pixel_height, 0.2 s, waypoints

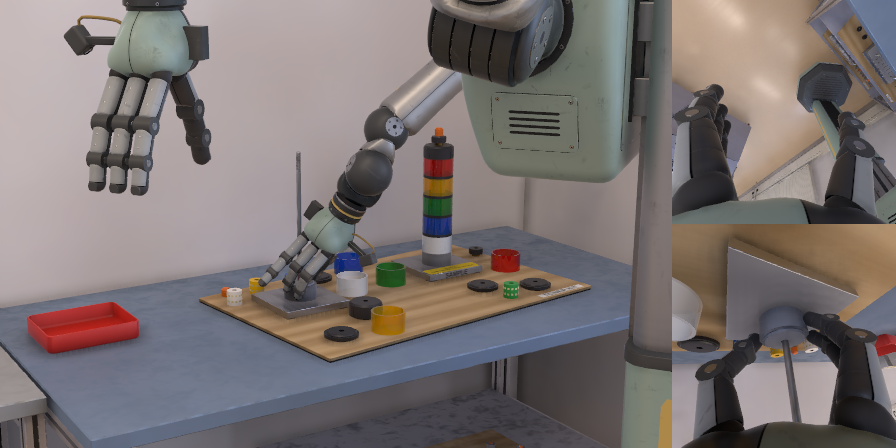R -63 558 1843, -50 85 18, -48 -9 -87, 50, tips 0 -34 145, 23 30 146, 0 34 146, -23 87 141. L -170 203 1069, 0 100 0, 40 0 92, 126, tips 0 76 145, 23 -74 147, 0 -74 147, -23 -74 147. Base. Camera 608, 0 24 97, 100 0 0

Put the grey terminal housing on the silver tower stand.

R300280050500500500485t500505500i500496499m500496500r500501499 L161161406500500500500 B500500500
